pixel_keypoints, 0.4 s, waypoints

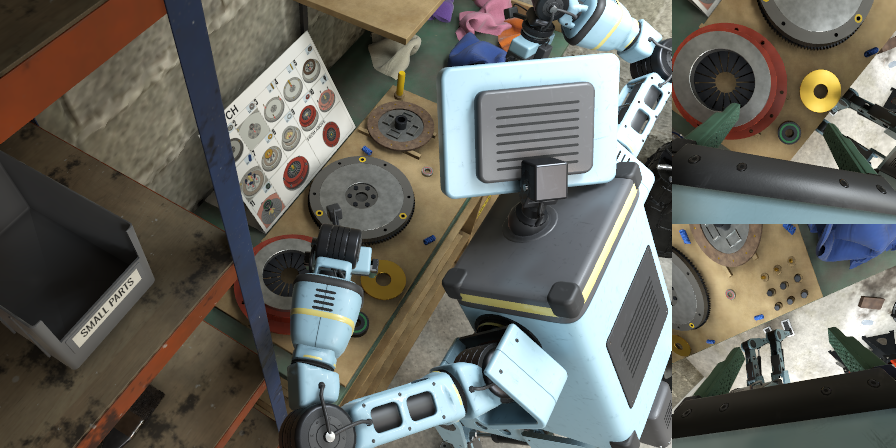R 424 -336 1440, -13 66 74, 70 -46 54, 110. L 13 92 1233, 4 26 96, 99 9 -6, 110. Base. Camera 1237, 0 -57 -82

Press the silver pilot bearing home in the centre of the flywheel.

R687237536652314526683296529 L503547500537569500474562500 B500499500
